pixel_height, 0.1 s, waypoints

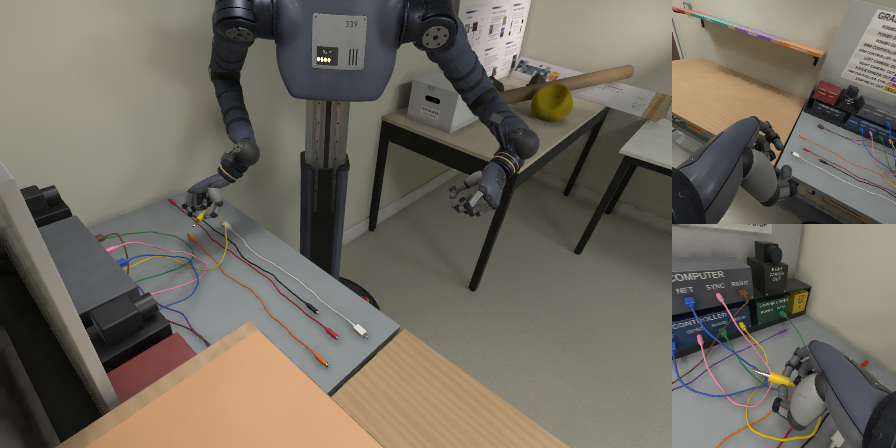R -329 664 895, -6 86 -50, -99 0 11, 3, tips 18 33 106, 19 59 108, 7 44 67, -10 41 60, -21 41 54. L 291 492 773, -76 65 5, 8 1 100, 13, tips 17 -27 107, 17 -67 108, 6 -44 74, -10 -40 66, -21 -39 60. Base. Camera 786, 4 59 81, 100 -6 0

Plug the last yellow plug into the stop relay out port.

R190213123500504500497t500501499i500496498m500501500r500501499l500500500 L449203294500499500501t500501500i500499500m500500499r500500500l500500500 B500500500
